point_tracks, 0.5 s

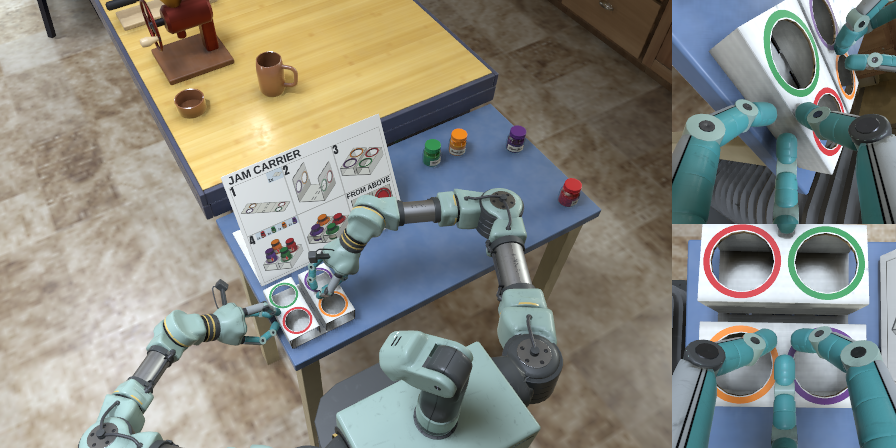R -36 153 1468, -46 72 52, -4 -60 80, 14, tips 0 -15 147, 13 7 147, -13 8 146. L -150 220 1455, 78 -3 63, 42 -72 -55, 20, tips 0 19 147, 15 -6 146, -16 -6 146. Base. Camera 2143, -3 -61 -79
0: (343.4, 252.7, 1.405)
1: (320.0, 293.1, 1.454)
2: (319.7, 283.1, 1.481)
3: (0.000, -0.015, 0.147)
4: (0.013, 0.007, 0.147)
5: (-0.013, 0.008, 0.146)
10: (225.1, 324.1, 1.380)
11: (273.7, 311.7, 1.444)
12: (267.7, 322.5, 1.466)
13: (0.000, 0.019, 0.147)
14: (0.015, -0.006, 0.146)
15: (-0.016, -0.006, 0.146)
base: (0.000, 0.000, 0.000)

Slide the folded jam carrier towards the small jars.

0: (343.4, 255.6, 1.414)
1: (320.5, 299.6, 1.453)
2: (320.0, 282.6, 1.500)
4: (0.014, 0.007, 0.147)
5: (-0.045, 0.026, 0.153)
10: (227.5, 321.7, 1.381)
11: (275.4, 311.3, 1.449)
12: (269.0, 321.7, 1.469)
13: (0.000, 0.015, 0.145)
14: (0.016, -0.009, 0.146)
